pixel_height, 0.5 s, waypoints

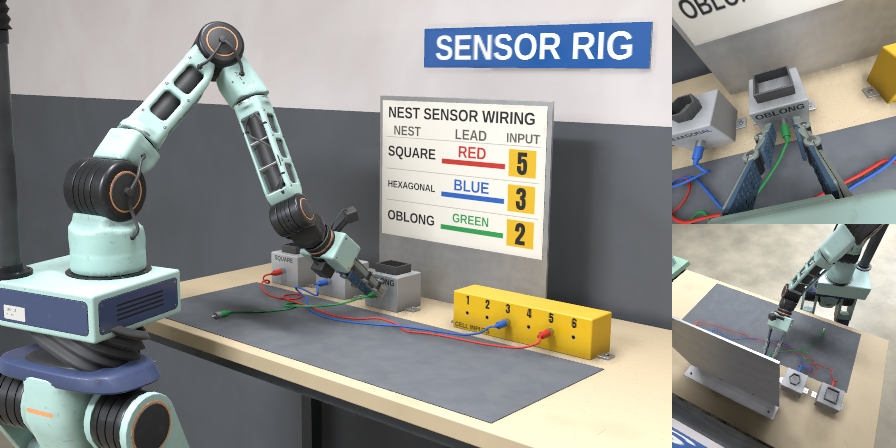R 71 466 1871, 55 63 55, 71 -1 -70, 30. Base. Camera 517, 0 17 98, 100 0 0

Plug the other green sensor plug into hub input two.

R356273083497478502500
